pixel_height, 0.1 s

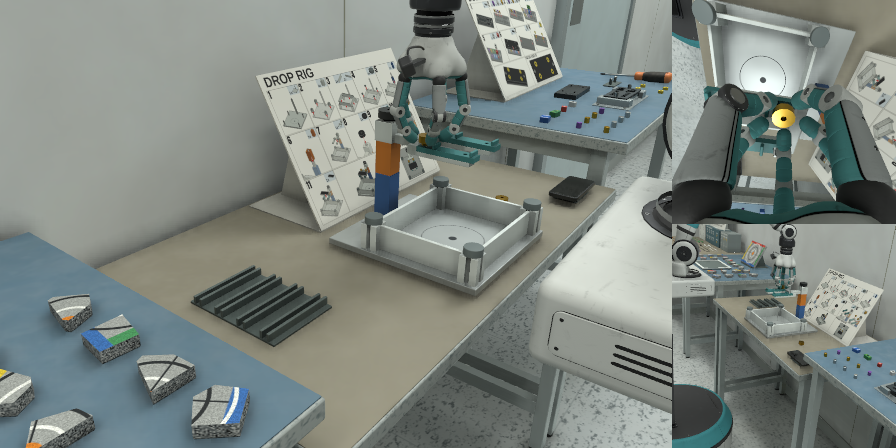R 144 266 918, 0 100 0, -13 0 99, 35, tips 0 -25 147, 25 -8 147, 15 21 147, -15 20 147, -24 -8 146. Base. Camera 471, 0 42 91, 100 0 0

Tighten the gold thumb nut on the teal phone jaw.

R426131206500448500500t500500500i500499500m500500500r500500500l500500500 B500500500
